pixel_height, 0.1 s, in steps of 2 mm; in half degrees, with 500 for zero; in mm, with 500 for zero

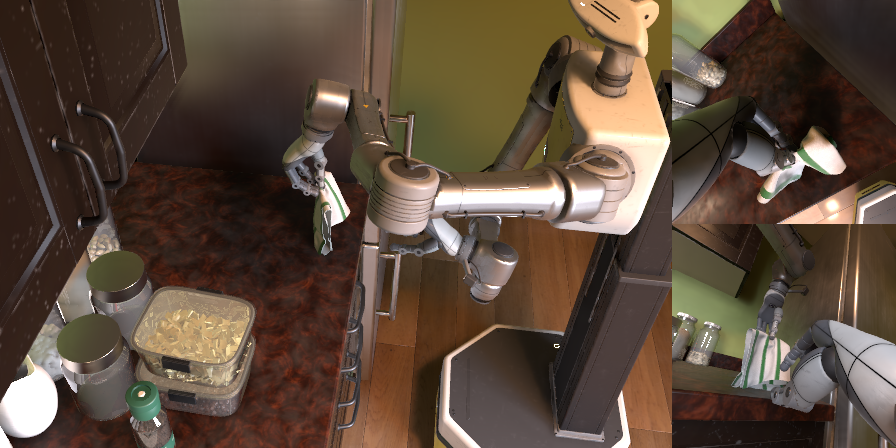R 136 1137 1164, -89 43 16, -33 -85 42, 15, tips 15 29 134, 16 73 136, 7 47 80, -11 43 71. L -33 1036 1226, 37 93 -5, 92 -37 -14, 0, tips 17 -44 134, 27 -57 136, 4 -54 135, -11 -51 131. Camera 2099, 1 69 73, 100 -1 0

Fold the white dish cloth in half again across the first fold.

R392237481500500500501t500500500i500500500m500500500r500500500 L314184531500500500500t506455473i492527486m501512493r500500500
